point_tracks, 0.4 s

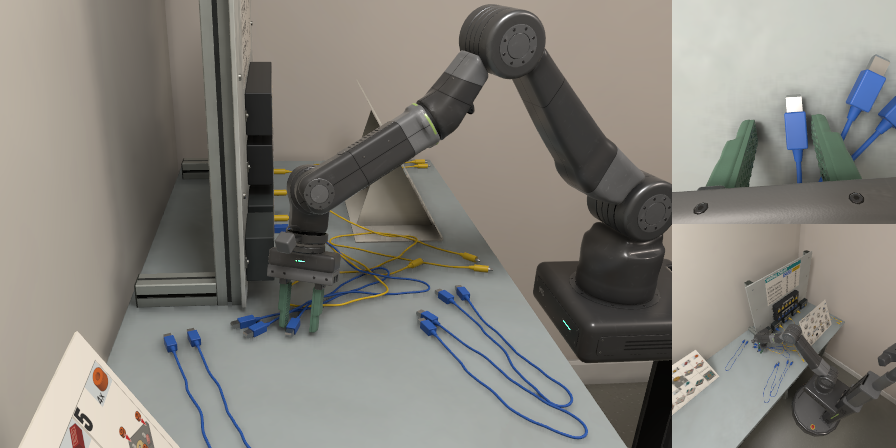R -61 163 1108, -10 99 12, -96 -12 24, 42. Base. Camera 613, 2 -92 -40
0: (304.6, 249.8, 1.093)
1: (315.8, 323.7, 1.101)
2: (280.6, 317.8, 1.116)
base: (0.000, 0.000, 0.000)

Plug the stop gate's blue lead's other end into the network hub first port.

0: (305.3, 249.8, 1.094)
1: (305.6, 321.9, 1.105)
2: (291.2, 319.5, 1.111)
